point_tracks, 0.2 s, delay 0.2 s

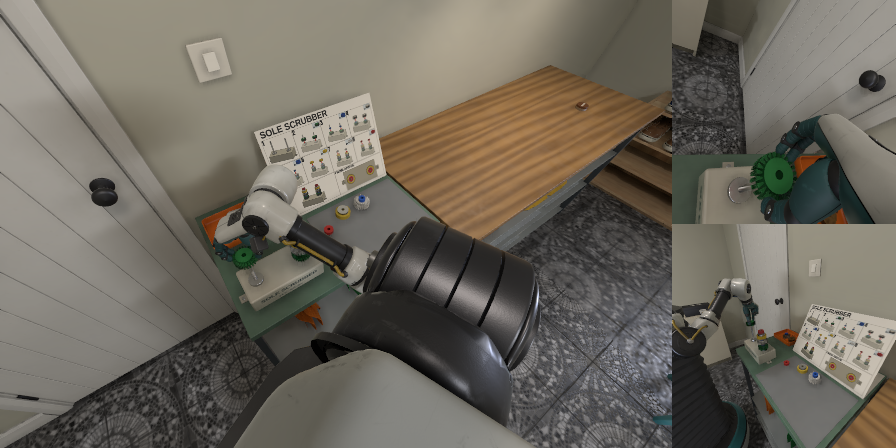R -215 70 654, 0 61 79, -100 1 -1, 49, tips 15 14 124, 24 78 125, 6 78 126, -10 43 55, -22 42 50. Base. Head -57 52. Camera 750, 0 -61 -79
0: (226.7, 221.1, 0.559)
1: (257.2, 252.8, 0.654)
2: (227.5, 253.1, 0.653)
3: (0.015, 0.014, 0.124)
4: (0.024, 0.078, 0.125)
5: (0.006, 0.078, 0.126)
6: (-0.010, 0.043, 0.055)
7: (-0.022, 0.042, 0.050)
base: (0.000, 0.000, 0.000)
head: (-0.998, 0.911)

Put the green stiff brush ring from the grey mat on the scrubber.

0: (237.0, 242.2, 0.617)
1: (260.8, 268.6, 0.712)
2: (239.3, 268.8, 0.711)
3: (0.016, 0.026, 0.123)
4: (0.023, 0.073, 0.125)
5: (0.006, 0.072, 0.124)
6: (-0.011, 0.042, 0.056)
head: (-0.995, 0.911)
